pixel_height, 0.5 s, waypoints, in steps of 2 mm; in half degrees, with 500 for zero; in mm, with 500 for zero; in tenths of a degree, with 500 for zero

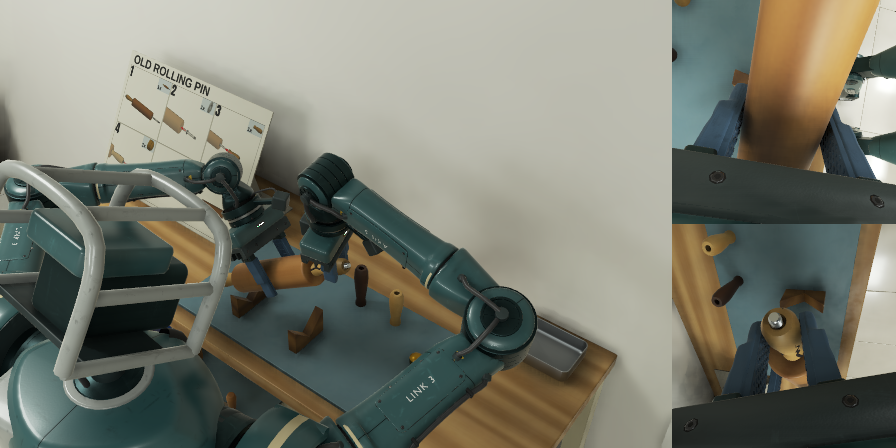R -5 850 942, 6 97 25, -46 25 -85, 25. L -97 949 1018, 45 82 -36, -63 0 -78, 54. Base. Camera 1957, 0 63 78, 100 1 0

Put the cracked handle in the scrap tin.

R339265556500500500475 L281278505500500500490 B500500500
